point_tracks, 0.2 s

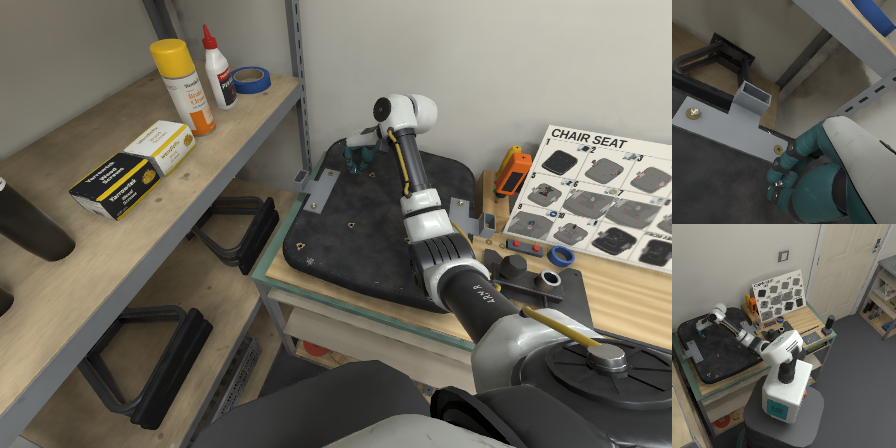R 55 -149 768, -6 59 80, -84 -46 27, 1, tips 15 39 125, 24 53 126, 7 56 125, -10 42 59, -22 41 54. Base. Head -20 50. Camera 677, 1 -63 -78
0: (361.4, 129.8, 0.672)
1: (358.7, 169.3, 0.765)
2: (352.0, 166.1, 0.771)
3: (0.015, 0.039, 0.125)
4: (0.024, 0.053, 0.126)
5: (0.007, 0.056, 0.125)
6: (-0.010, 0.042, 0.059)
7: (-0.022, 0.041, 0.054)
base: (0.000, 0.000, 0.000)
head: (-0.348, 0.873)

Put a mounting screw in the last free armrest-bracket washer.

0: (361.8, 129.9, 0.671)
1: (358.8, 169.3, 0.765)
2: (352.4, 166.3, 0.771)
3: (0.015, 0.044, 0.123)
4: (0.023, 0.051, 0.125)
5: (0.006, 0.053, 0.124)
7: (-0.021, 0.041, 0.054)
base: (0.008, 0.005, 0.063)
